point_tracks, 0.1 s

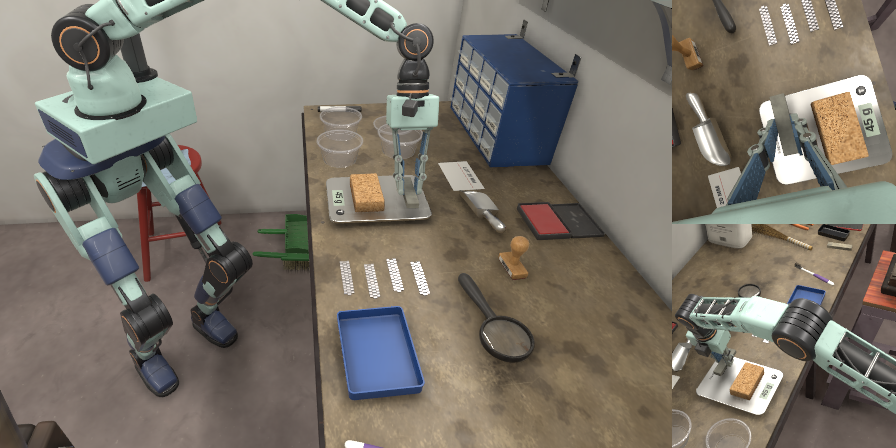R 156 -86 970, 2 94 35, -100 4 -5, 24. Camera 605, 0 -78 -62
0: (410.4, 125.9, 0.928)
1: (418.5, 182.4, 0.971)
2: (398.1, 183.2, 0.969)

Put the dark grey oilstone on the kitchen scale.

0: (407.2, 123.8, 0.945)
1: (409.6, 179.5, 0.988)
2: (400.5, 179.9, 0.987)
